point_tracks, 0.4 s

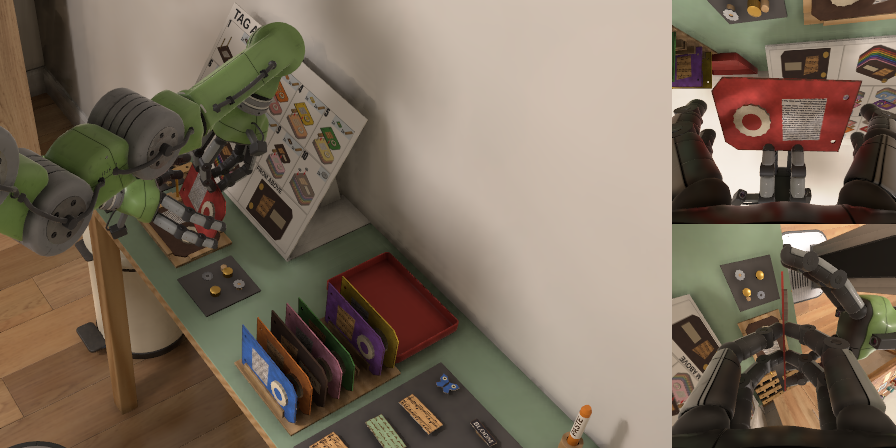R -202 -75 1560, -44 75 49, -80 -8 -60, 0, tips 18 -6 146, 18 6 146, -18 6 146, -18 -6 146. L -224 -41 1581, 81 7 59, -41 -65 64, 126, tips 18 89 137, 18 -89 137, -18 -89 137, -18 89 137. Base. Camera 1239, 8 -71 -70
0: (240.5, 118.8, 1.501)
1: (217.2, 178.2, 1.566)
2: (206.5, 176.9, 1.554)
3: (0.018, -0.006, 0.146)
4: (0.018, 0.006, 0.146)
5: (-0.018, 0.006, 0.146)
6: (-0.018, -0.006, 0.146)
10: (133.3, 192.3, 1.510)
11: (186.8, 171.4, 1.627)
12: (214.9, 227.4, 1.534)
13: (0.018, 0.089, 0.137)
14: (0.018, -0.089, 0.137)
15: (-0.018, -0.089, 0.137)
16: (-0.018, 0.089, 0.137)
base: (0.000, 0.000, 0.000)

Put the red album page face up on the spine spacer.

3: (0.018, 0.005, 0.140)
4: (0.018, -0.011, 0.136)
5: (-0.018, -0.011, 0.137)
6: (-0.018, 0.011, 0.137)
10: (140.9, 193.2, 1.517)
11: (193.5, 172.4, 1.635)
12: (221.9, 228.2, 1.542)
